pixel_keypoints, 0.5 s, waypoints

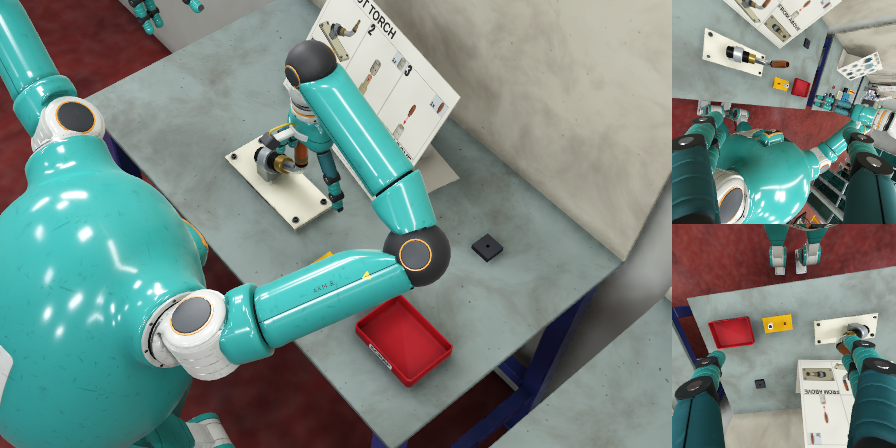R -40 -84 1417, -2 58 81, -57 -68 47, 126, tips 0 -75 146, 12 74 147, -12 74 147. L -271 -348 1456, 50 78 38, 62 -2 -78, 126, tips 0 75 145, 12 -74 147, -12 -74 147. Base. Camera 2233, 2 -58 -81

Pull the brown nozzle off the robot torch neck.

R474346500 L299117485361169468322218472
